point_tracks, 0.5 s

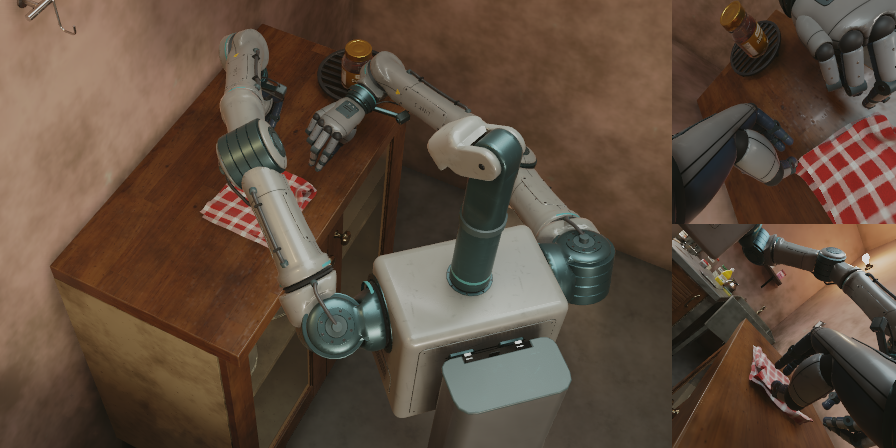R -32 -124 1866, -50 78 38, -40 18 -90, 16, tips 15 32 122, 23 63 123, 6 63 123, -9 32 79, -18 32 70. L -150 -185 1895, -22 84 50, -46 36 -81, 16, tips 15 -32 122, 24 -63 123, 6 -63 123, -9 -31 79, -18 -32 70. Camera 2358, 1 -61 -79
0: (349.6, 111.4, 1.820)
1: (322.9, 159.7, 1.882)
2: (315.4, 162.0, 1.849)
3: (0.015, 0.032, 0.122)
4: (0.023, 0.063, 0.123)
5: (0.006, 0.063, 0.123)
6: (-0.009, 0.032, 0.079)
7: (-0.018, 0.032, 0.070)
10: (271.9, 77.5, 1.835)
11: (256.1, 134.2, 1.881)
12: (265.5, 129.0, 1.910)
13: (0.015, -0.032, 0.122)
14: (0.024, -0.063, 0.123)
15: (0.006, -0.063, 0.123)
16: (-0.009, -0.031, 0.079)
17: (-0.018, -0.032, 0.070)

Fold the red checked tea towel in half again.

0: (346.3, 113.0, 1.811)
1: (320.4, 161.7, 1.872)
2: (314.5, 163.8, 1.849)
3: (0.015, 0.036, 0.122)
4: (0.023, 0.057, 0.122)
5: (0.006, 0.059, 0.123)
6: (-0.009, 0.032, 0.078)
7: (-0.018, 0.033, 0.070)
10: (270.0, 79.6, 1.830)
11: (256.3, 135.3, 1.882)
12: (263.3, 131.3, 1.904)
13: (0.015, -0.037, 0.122)
14: (0.024, -0.059, 0.122)
15: (0.006, -0.058, 0.123)
16: (-0.009, -0.032, 0.078)
